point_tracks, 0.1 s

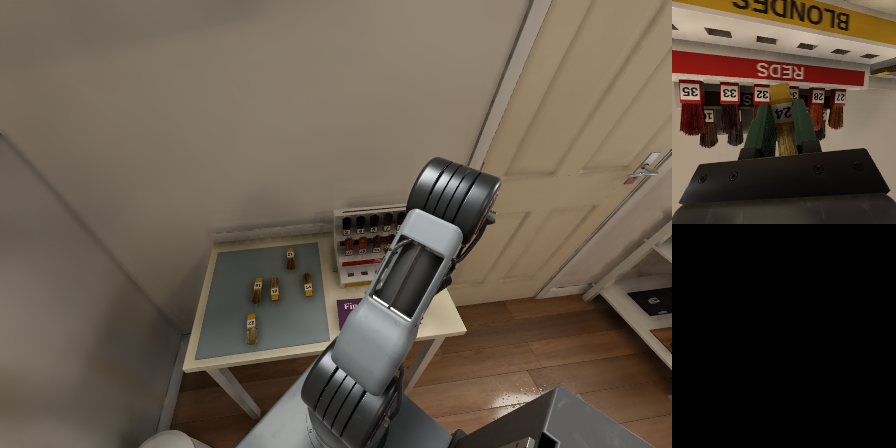R 173 109 839, -30 -13 94, -86 46 -21, 23. Base. Head -48 44. Camera 784, 0 -72 -70
0: (413.8, 270.2, 0.726)
1: (397.1, 255.2, 0.844)
2: (385.6, 262.0, 0.835)
base: (0.000, 0.000, 0.000)
head: (-0.835, 0.773)

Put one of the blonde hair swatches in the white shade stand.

0: (430.5, 276.8, 0.731)
1: (414.7, 258.4, 0.847)
2: (404.6, 261.5, 0.842)
